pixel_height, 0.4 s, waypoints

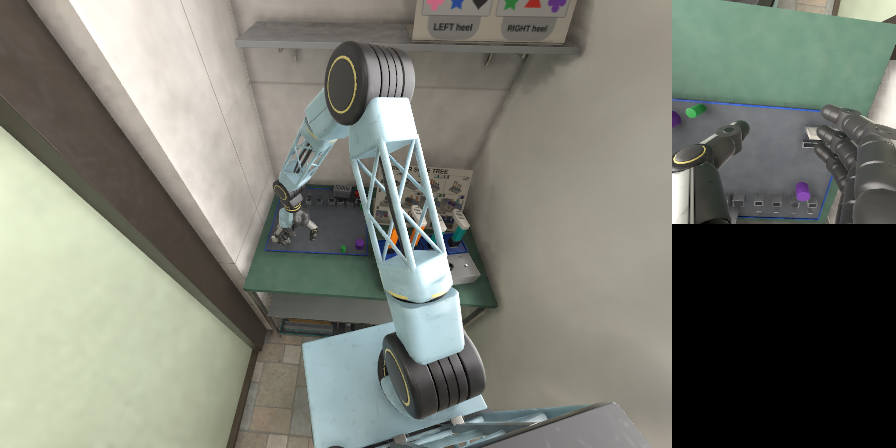R -159 814 605, -2 100 -1, -100 -2 2, 92, tips 0 -59 176, 30 57 178, 0 56 178, -30 57 178. Base. Camera 952, 0 77 64, 100 0 0

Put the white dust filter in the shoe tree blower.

R278230096501504500501t500500500i500500500m500500500r500500500 B500500500
